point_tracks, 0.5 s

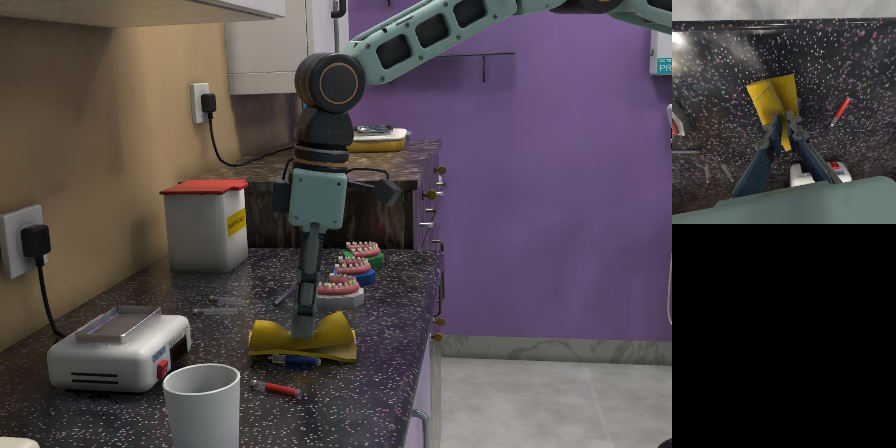R -39 114 891, -11 98 19, 4 20 -98, 10. Camera 334, -4 -98 -20
0: (313.1, 220.1, 0.868)
1: (302.5, 314.0, 0.905)
2: (302.5, 322.1, 0.876)

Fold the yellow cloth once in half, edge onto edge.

0: (312.1, 213.4, 0.835)
1: (301.2, 309.9, 0.878)
2: (301.2, 320.6, 0.839)
